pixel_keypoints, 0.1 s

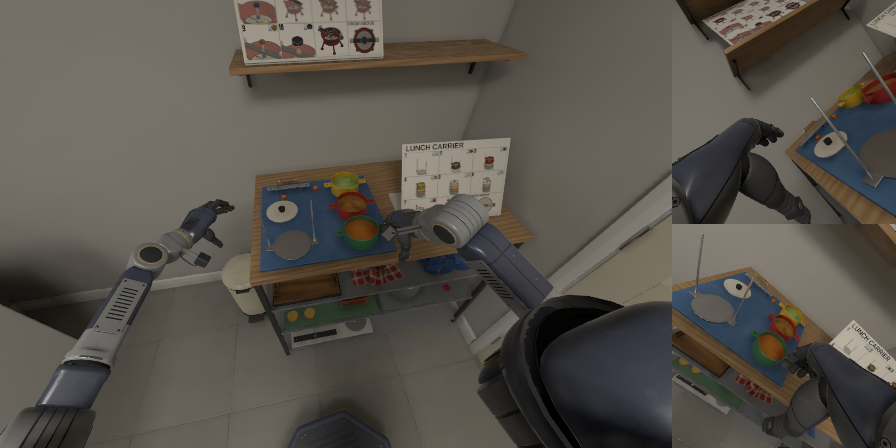R 148 51 623, -3 66 75, -25 -73 63, 73, tips 15 2 124, 21 90 126, 4 91 125, -12 91 122, -28 93 108. L -338 5 747, 16 14 98, -21 97 -10, 96, tips 15 12 123, 21 -106 124, 4 -106 125, -13 -107 122, -28 -104 102. Base. Camera 1562, 0 -69 -72

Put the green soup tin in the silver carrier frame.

R561477567555535587544503551t500512500i500489500m500488500r500488500l500489502 L360492500t500500500i500500500m500500500
